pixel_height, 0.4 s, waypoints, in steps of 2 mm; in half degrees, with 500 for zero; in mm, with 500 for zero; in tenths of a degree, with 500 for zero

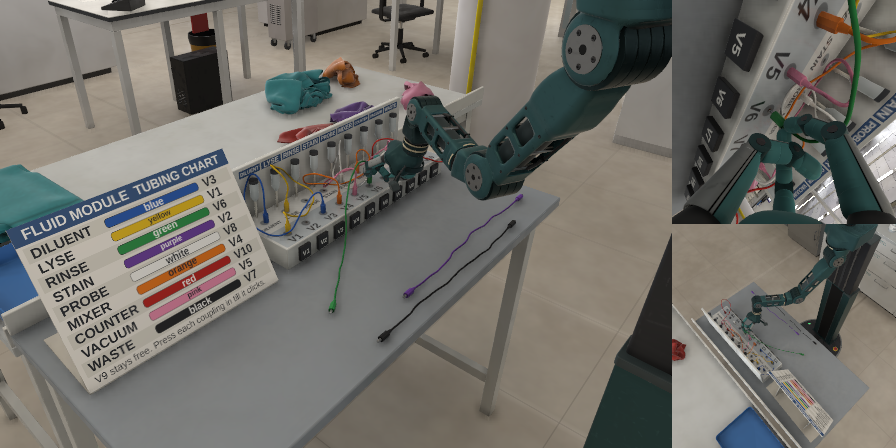R 91 650 1248, -59 63 51, -46 -78 42, 16, tips 0 30 106, 8 5 149, -8 5 149. Base. Camera 1625, 0 54 84, 100 0 0

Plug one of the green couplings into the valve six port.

R371174486500500500485t500500500i489494493m511494493 B500500500
